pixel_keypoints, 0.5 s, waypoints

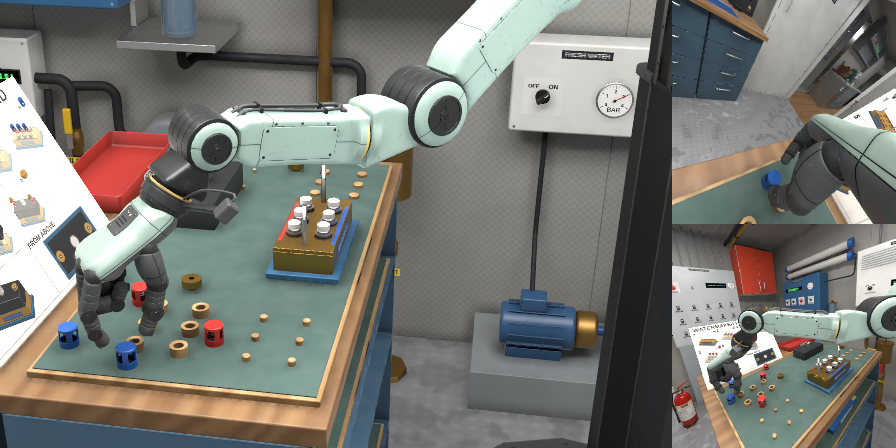R -267 132 1247, -2 90 43, -88 18 -44, 22, tips 19 27 149, 20 85 150, 8 52 89, -13 48 80. Base. Camera 720, 1 -90 -43

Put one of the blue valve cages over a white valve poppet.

R283550508299672505278680510t500509500i501489500m500500500r500500500
